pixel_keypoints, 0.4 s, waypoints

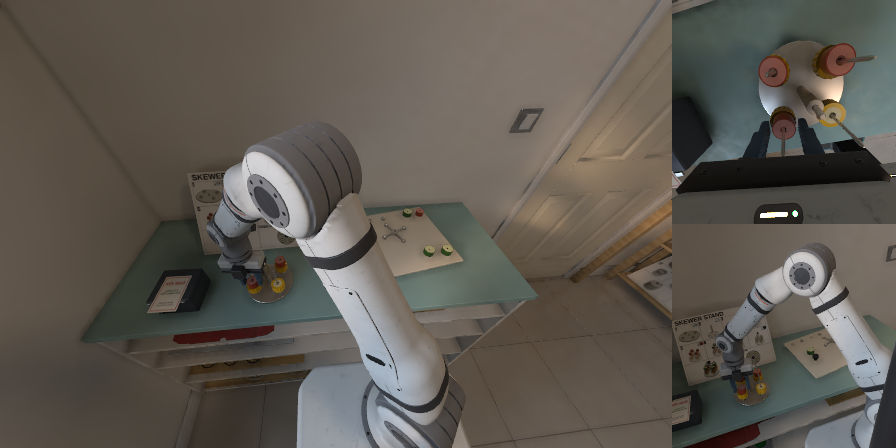R -255 172 681, 0 72 69, 100 1 -1, 40. Base. Camera 671, 0 -73 -69

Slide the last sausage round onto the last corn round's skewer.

R403543492404581493426581492 B500500500
